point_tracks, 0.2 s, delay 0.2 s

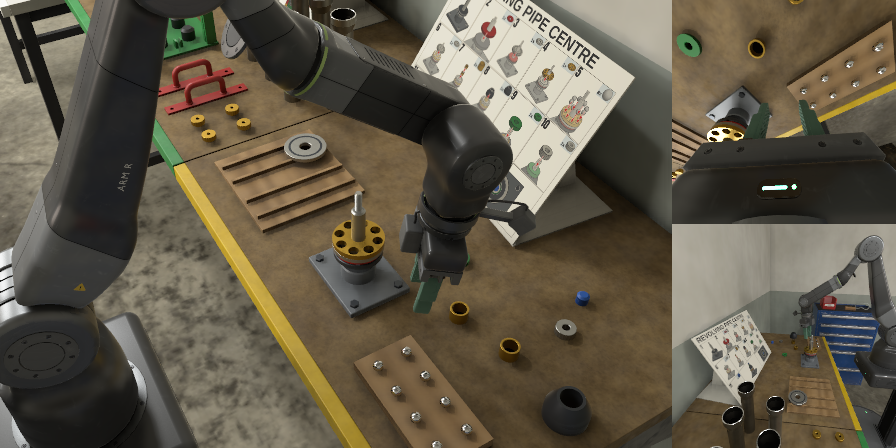R 110 83 928, -14 72 68, -1 69 -72, 41. Base. Camera 809, -2 -72 -69
0: (443.4, 220.9, 0.846)
1: (418.6, 270.4, 0.950)
2: (422.3, 306.5, 0.906)
base: (0.000, 0.000, 0.000)

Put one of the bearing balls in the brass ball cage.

0: (422.0, 251.4, 0.838)
1: (414.8, 302.2, 0.938)
2: (409.8, 330.8, 0.905)
